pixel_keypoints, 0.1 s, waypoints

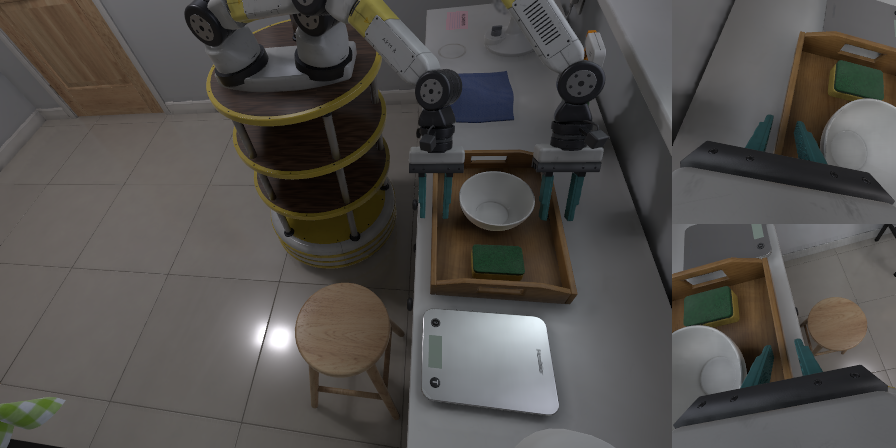R 221 -27 860, 7 92 40, -97 -3 23, 38. L 464 -22 805, 7 91 40, -97 -3 23, 38. Camera 1544, -17 -59 -79

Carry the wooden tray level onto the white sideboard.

R598386469613468470580467473 L732382467703469471741470467
